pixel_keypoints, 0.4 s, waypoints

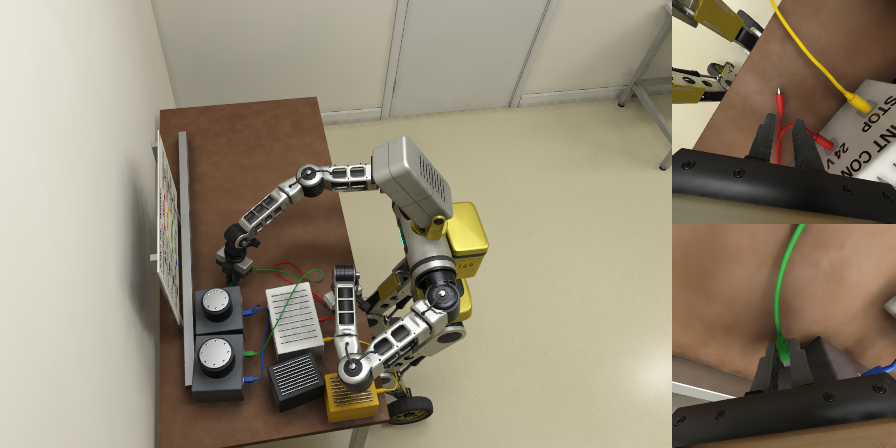R -338 191 1893, -18 74 65, 86 44 -26, 14. L 19 274 1811, -2 62 79, -83 43 -36, 23. Base. Camera 1704, 5 -58 -81

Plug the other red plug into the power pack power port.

R399547500394583499399587501 L507602507502639505511624508
